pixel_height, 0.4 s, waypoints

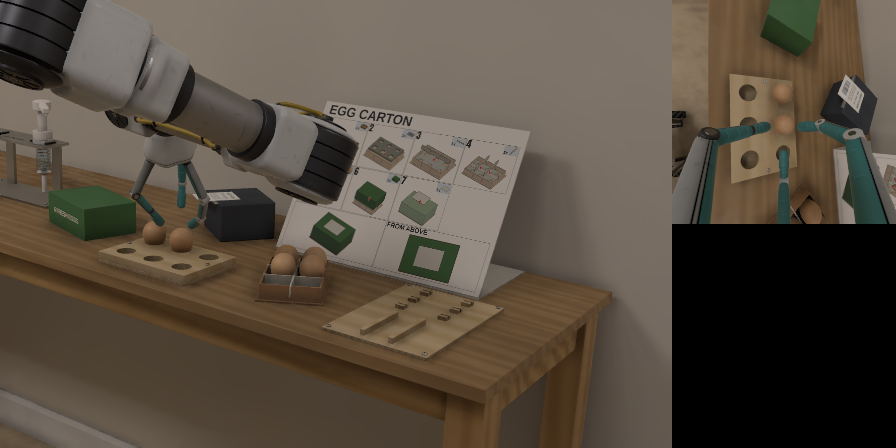R -251 460 1646, 0 86 50, 89 -23 39, 47, tips 0 -30 200, 26 15 200, -26 15 199. Base. Camera 553, 1 27 96, 100 -5 0

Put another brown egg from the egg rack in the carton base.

R179235048500500500499t500501500i500500500m500501501
